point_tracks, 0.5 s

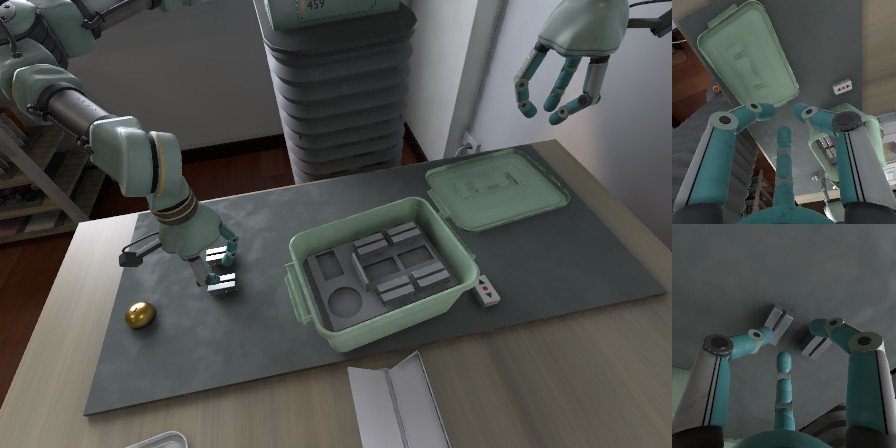R -217 77 597, 7 64 77, -19 -75 64, 40, tips 0 -22 146, 35 20 147, -19 11 147. L 314 -172 498, 7 64 76, 35 70 -62, 23, tips 0 20 146, 17 -10 146, -17 -10 146. Base. Camera 554, -7 -64 -76
0: (185.7, 222.9, 0.505)
1: (212.5, 280.3, 0.577)
2: (214.0, 252.4, 0.616)
3: (0.000, -0.022, 0.146)
4: (0.035, 0.020, 0.147)
5: (-0.019, 0.011, 0.147)
10: (586.2, 18.1, 0.407)
11: (557.0, 114.8, 0.485)
12: (535.3, 100.6, 0.512)
13: (0.000, 0.020, 0.146)
14: (0.017, -0.010, 0.146)
15: (-0.017, -0.010, 0.146)
base: (0.000, 0.000, 0.000)

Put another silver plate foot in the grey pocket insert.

0: (190.7, 228.9, 0.516)
1: (216.0, 289.9, 0.582)
2: (217.8, 252.0, 0.634)
3: (0.000, -0.039, 0.146)
4: (0.034, 0.020, 0.147)
5: (-0.034, 0.020, 0.147)
10: (586.1, 18.0, 0.407)
11: (556.9, 114.7, 0.485)
12: (535.2, 100.6, 0.512)
